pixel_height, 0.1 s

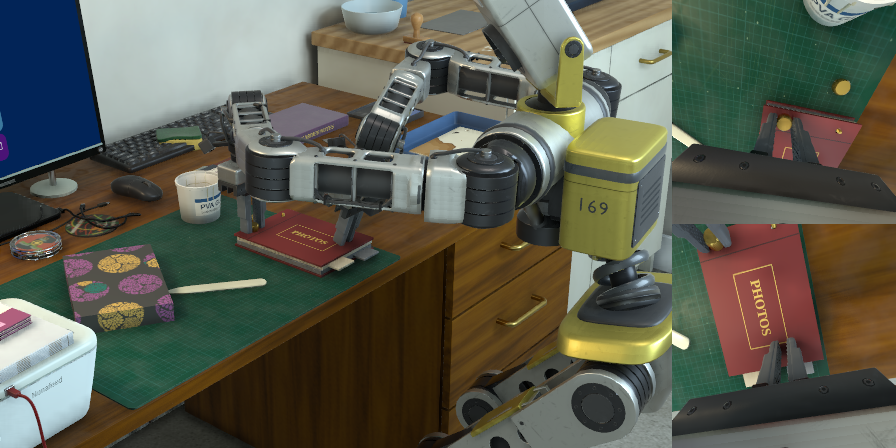R 5 802 1730, -27 94 22, 64 0 77, 10. L -155 802 1785, 0 100 0, 65 0 76, 21. Base. Camera 843, 0 41 91, 100 1 0

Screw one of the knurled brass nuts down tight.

R343236037500500499500 L251222041500557500479 B500500500
